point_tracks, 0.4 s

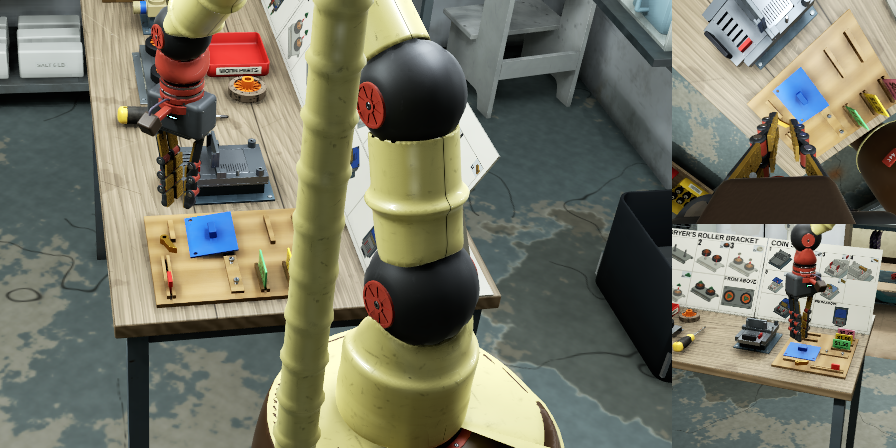R -239 -49 1725, -9 79 60, 90 33 -30, 18. Base. Camera 1113, 10 -80 -60
0: (180.7, 125.6, 1.653)
1: (169.5, 187.5, 1.731)
2: (190.6, 195.5, 1.719)
base: (0.000, 0.000, 0.000)

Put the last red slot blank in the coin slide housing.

0: (176.0, 144.0, 1.617)
1: (163.4, 208.6, 1.690)
2: (187.9, 212.9, 1.687)
